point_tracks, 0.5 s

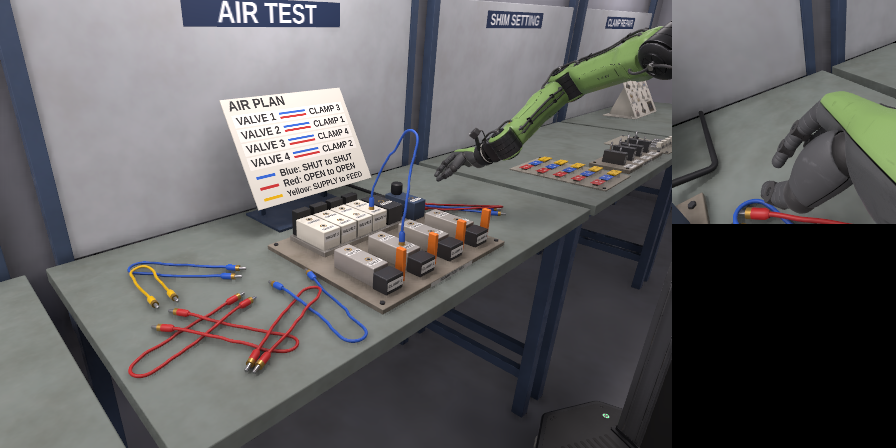R 317 -144 1383, -68 64 36, 5 -44 90, 2, tips 20 31 125, 21 62 126, 6 33 91, -17 145 97. Base. Camera 1361, 0 -92 -39
0: (470.7, 147.5, 1.340)
1: (440.2, 176.7, 1.373)
2: (439.1, 174.1, 1.393)
3: (0.020, 0.031, 0.125)
4: (0.021, 0.062, 0.126)
5: (0.006, 0.033, 0.091)
6: (-0.017, 0.145, 0.097)
base: (0.000, 0.000, 0.000)

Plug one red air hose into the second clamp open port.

0: (464.0, 156.2, 1.371)
1: (437.6, 187.5, 1.396)
2: (435.6, 185.0, 1.416)
4: (0.022, 0.062, 0.126)
6: (-0.018, 0.145, 0.097)
